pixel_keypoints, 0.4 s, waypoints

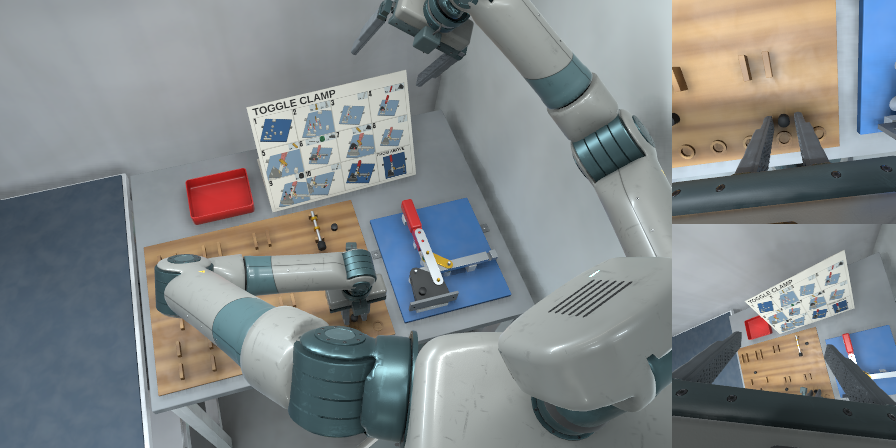R 100 -298 1026, -38 19 90, 89 34 31, 128. L 45 225 1346, 1 51 86, 97 -22 12, 32. Camera 1292, -1 -51 -86

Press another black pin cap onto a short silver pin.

R587209500 L519607501522635500513638502
